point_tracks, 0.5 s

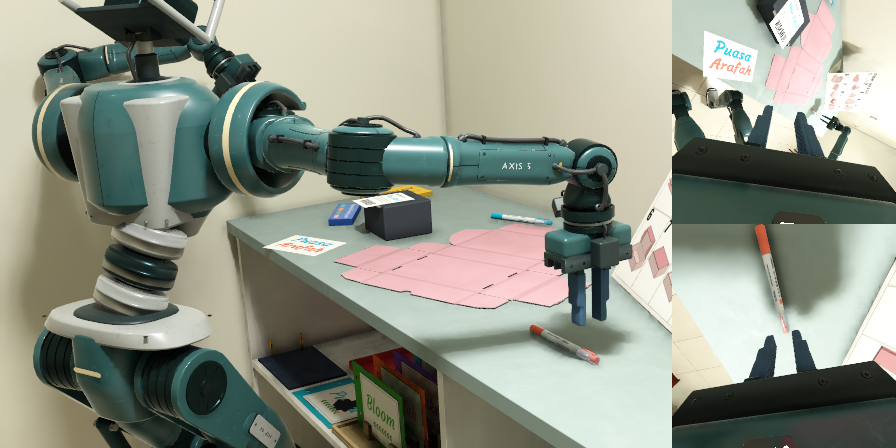R 346 122 1284, 8 96 25, 91 -17 37, 23. L -148 -228 1941, 64 74 -21, 53 -63 -58, 32. Base. Camera 1338, -8 -96 -25
0: (587.0, 227.8, 1.254)
1: (575.1, 315.6, 1.276)
2: (600.8, 309.0, 1.293)
10: (227.7, 71.9, 1.966)
11: (269.6, 103.8, 1.926)
12: (257.6, 121.2, 1.955)
base: (0.000, 0.000, 0.000)

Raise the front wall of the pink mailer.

0: (586.9, 226.8, 1.261)
1: (575.0, 314.2, 1.283)
2: (600.4, 307.6, 1.300)
10: (227.6, 71.9, 1.966)
11: (269.6, 103.8, 1.926)
12: (257.5, 121.1, 1.955)
base: (0.000, -0.001, -0.006)
